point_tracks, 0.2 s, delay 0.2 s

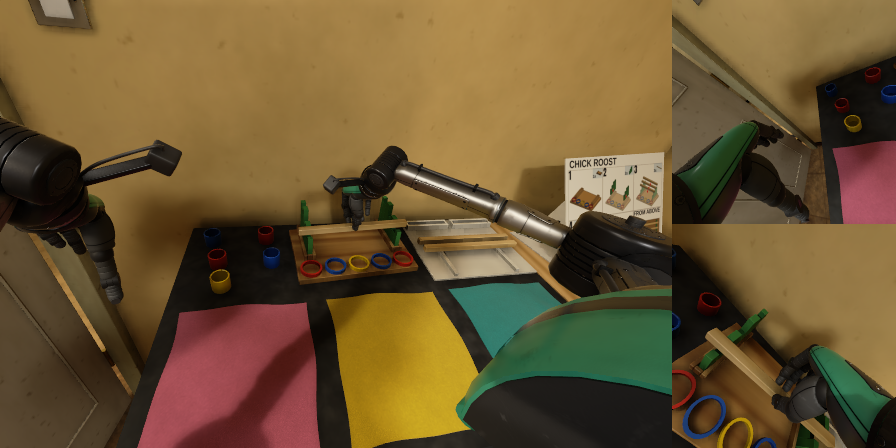R 42 -6 727, 0 79 61, -35 -58 74, 11, tips 15 31 124, 21 58 125, 5 56 125, -12 52 121, -27 54 110. L -305 56 395, -9 82 56, 61 49 -62, 96, tips 15 12 123, 21 -106 124, 4 -106 125, -13 -107 122, -28 -104 102. Base. Head -38 28. Camera 1301, 9 -82 -56
0: (353.9, 177.7, 0.653)
1: (354.3, 224.3, 0.715)
2: (349.4, 217.2, 0.738)
3: (0.015, 0.031, 0.124)
4: (0.021, 0.058, 0.125)
5: (0.005, 0.056, 0.125)
6: (-0.012, 0.052, 0.121)
7: (-0.027, 0.054, 0.110)
10: (69.8, 184.5, 0.327)
11: (113.5, 292.3, 0.358)
12: (102.5, 241.8, 0.431)
13: (0.015, 0.012, 0.123)
14: (0.021, -0.106, 0.124)
15: (0.004, -0.106, 0.125)
16: (-0.013, -0.107, 0.122)
17: (-0.028, -0.104, 0.102)
base: (0.000, 0.000, 0.000)
head: (-0.662, 0.490)

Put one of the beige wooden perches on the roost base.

0: (353.5, 180.8, 0.657)
1: (353.1, 225.6, 0.723)
2: (349.9, 220.9, 0.738)
3: (0.015, 0.049, 0.119)
4: (0.020, 0.051, 0.122)
5: (0.005, 0.048, 0.121)
10: (70.2, 184.4, 0.328)
11: (113.8, 292.1, 0.359)
12: (102.7, 241.7, 0.431)
